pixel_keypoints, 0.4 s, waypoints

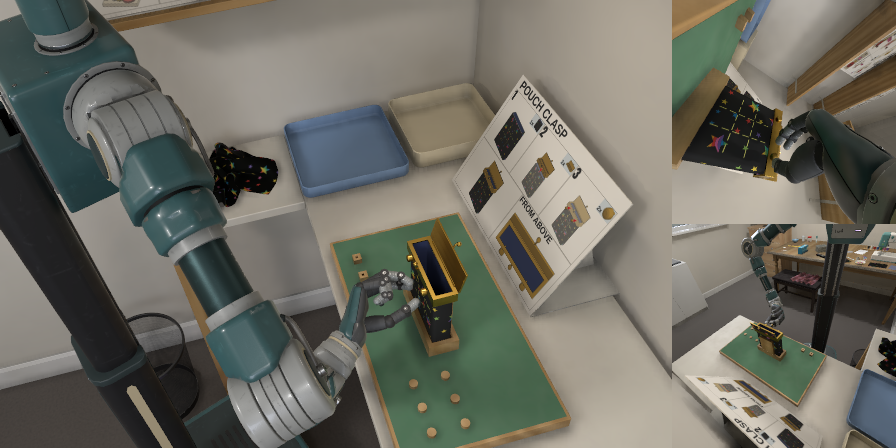R 126 121 1108, 95 -29 6, -28 -83 48, 20, tips 15 29 124, 24 64 125, 6 64 125, -10 41 66, -22 39 59. Base. Camera 1066, -9 -69 -72

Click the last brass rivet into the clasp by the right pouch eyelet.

R504624503573606505566580503t500501500i500500500m501500499r500500500l500500500 B500500500
